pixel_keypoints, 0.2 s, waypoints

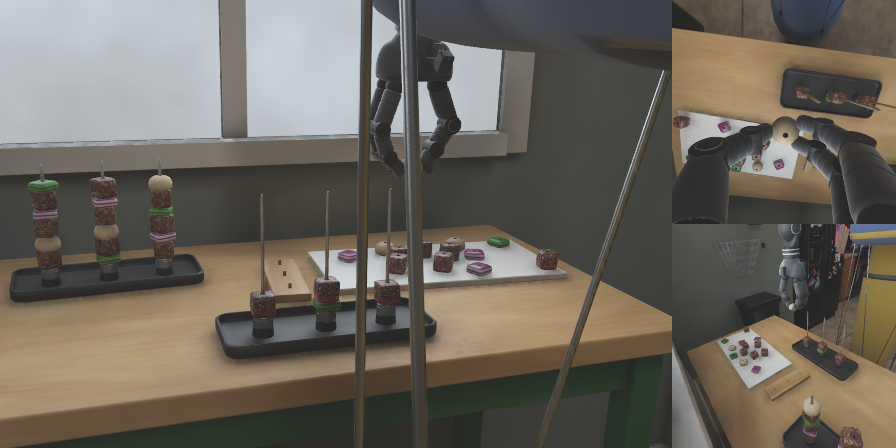R 107 -93 1038, -2 96 27, -93 8 -35, 25, tips 0 -25 176, 15 25 178, -15 21 178. Camera 414, 2 -97 -26

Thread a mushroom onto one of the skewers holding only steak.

R563273481569401477549402484t500507497i500493498m500498500
